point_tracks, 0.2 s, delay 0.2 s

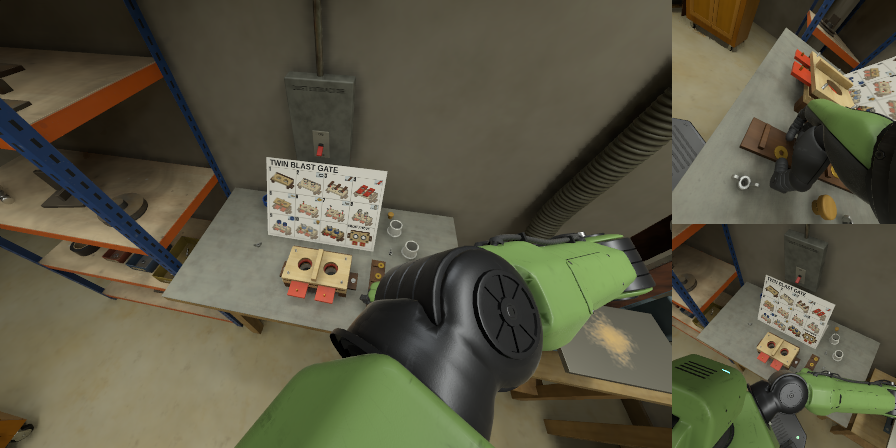R 132 265 730, 0 62 78, -94 -27 21, 18, tips 17 24 106, 17 70 108, 6 43 74, -10 40 66. Base. Head -49 52. Camera 745, 0 -62 -78
0: (382.2, 291.3, 0.636)
1: (381.8, 307.9, 0.726)
2: (370.3, 303.8, 0.734)
3: (0.017, 0.024, 0.106)
4: (0.017, 0.070, 0.108)
5: (0.006, 0.043, 0.074)
6: (-0.010, 0.040, 0.066)
base: (0.000, 0.000, 0.000)
head: (-0.849, 0.901)

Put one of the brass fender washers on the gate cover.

0: (382.1, 291.7, 0.638)
1: (381.7, 308.1, 0.728)
2: (370.2, 304.1, 0.736)
3: (0.017, 0.024, 0.107)
base: (0.000, 0.000, -0.001)
